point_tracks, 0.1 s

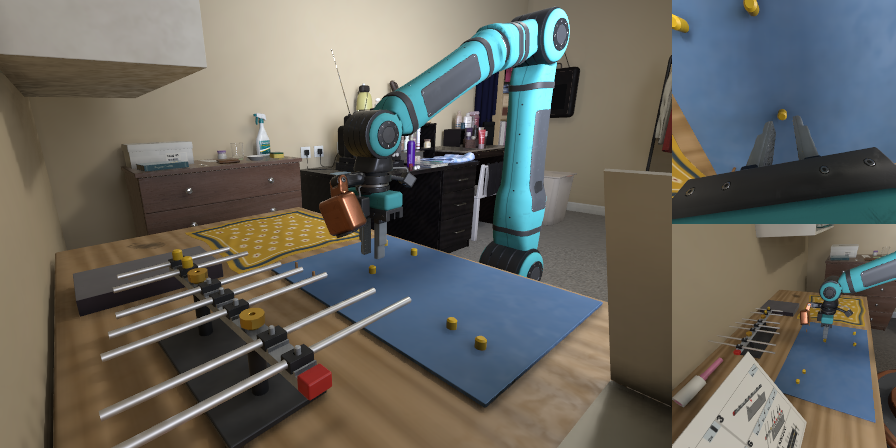R 73 52 708, 3 96 28, 66 19 -73, 26. Base. Camera 303, -3 -96 -27
0: (371.5, 189.6, 0.675)
1: (363.5, 246.3, 0.725)
2: (380.3, 251.8, 0.691)
base: (0.000, 0.000, 0.000)

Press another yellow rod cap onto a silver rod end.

0: (371.7, 190.3, 0.676)
1: (363.7, 246.9, 0.725)
2: (380.5, 252.4, 0.692)
